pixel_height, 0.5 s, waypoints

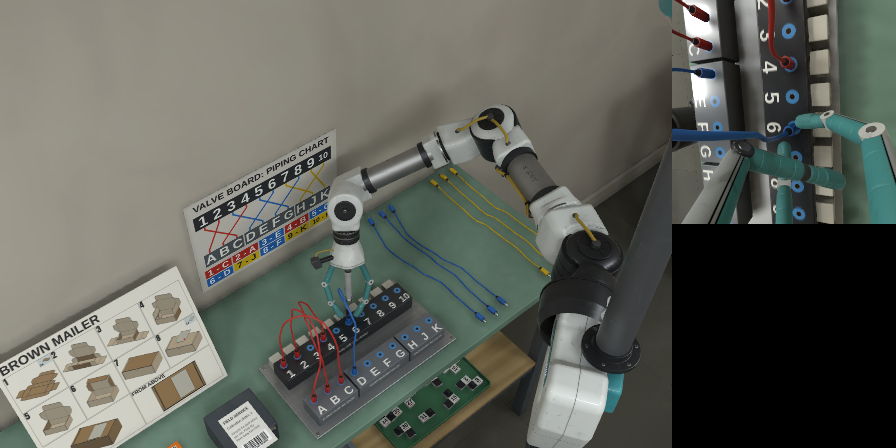R 4 1483 1055, 2 93 -36, -4 36 93, 50, tips 0 54 154, 18 10 200, -17 10 200. Base. Camera 1565, -1 74 67, 100 2 0

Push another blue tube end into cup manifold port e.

R349287132509501499501t500500500i500500500m500500500 B500500500
